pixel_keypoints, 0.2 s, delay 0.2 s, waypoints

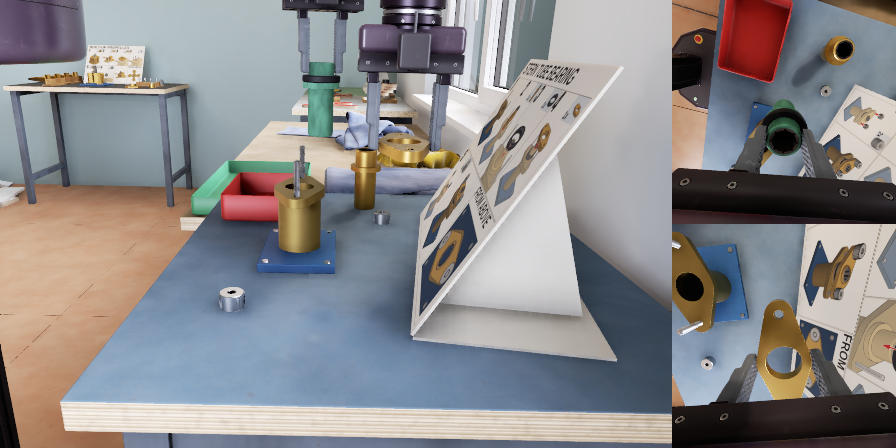R 78 -97 608, -3 95 31, 100 3 0, 59. L -21 -233 778, -2 95 31, 98 -3 17, 38. Base. Camera 273, 2 -95 -31

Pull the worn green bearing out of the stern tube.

R573202497536368498597371497 L493221600506339587477337605 B500500500
